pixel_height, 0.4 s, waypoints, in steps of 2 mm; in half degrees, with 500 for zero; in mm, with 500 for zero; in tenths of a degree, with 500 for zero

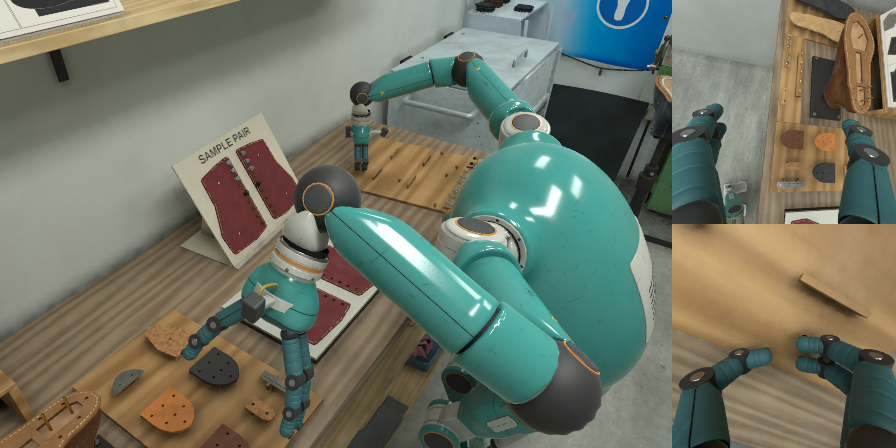R 74 773 1388, -1 100 -1, 5 -1 -100, 22, tips 0 -20 129, 12 19 130, -12 19 130. L -108 482 358, -42 82 -39, -84 -19 51, 126, tips 0 75 145, 12 -74 147, -12 -74 147. Base. Camera 1611, 0 58 81, 100 0 0

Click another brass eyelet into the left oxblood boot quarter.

R359162424500500500500i500500501m500500500 L240382565 B500500500
